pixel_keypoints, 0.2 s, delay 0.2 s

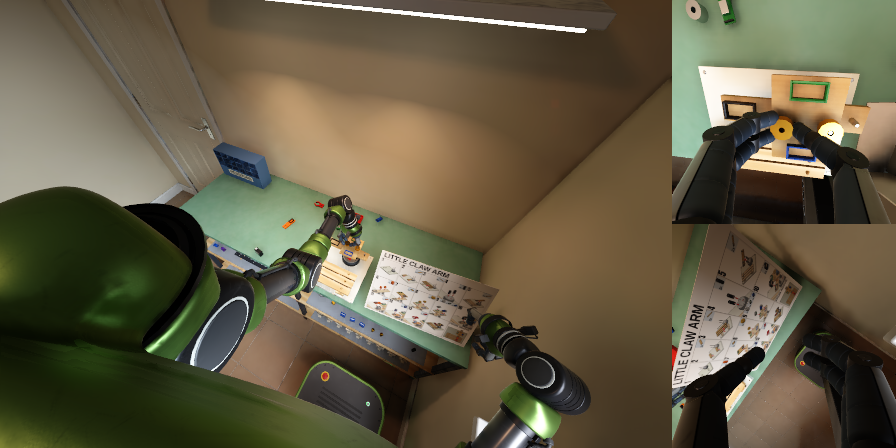R 385 301 617, 13 41 90, 21 88 -43, 41, tips 0 -30 145, 12 28 147, -12 29 147. L 56 87 1042, -9 56 82, 86 46 -22, 14, tips 0 16 145, 12 -14 146, -12 -16 147. Base. Camera 1824, 0 -61 -79

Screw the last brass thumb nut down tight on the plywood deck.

R660663500631641503644683497t500501500i500500500m500501500 L513507496511530498510524501t500484493i500511496m500513495 B500500500
